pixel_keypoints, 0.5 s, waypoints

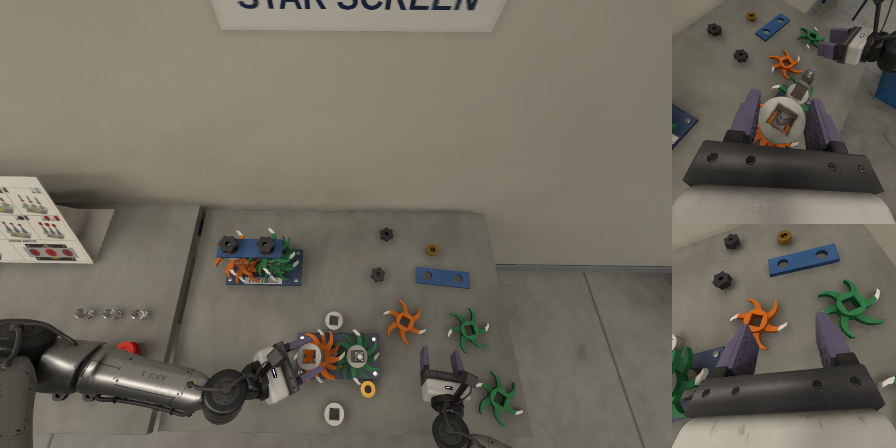R 263 335 729, 13 -62 77, 99 13 -6, 67. L -57 280 606, 81 -15 56, 41 83 -37, 51. Base. Head 0 66. Camera 920, 0 -41 -91

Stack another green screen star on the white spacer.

R652720599624650587656657588 L426733517486717518474673512 B500500500 E500500
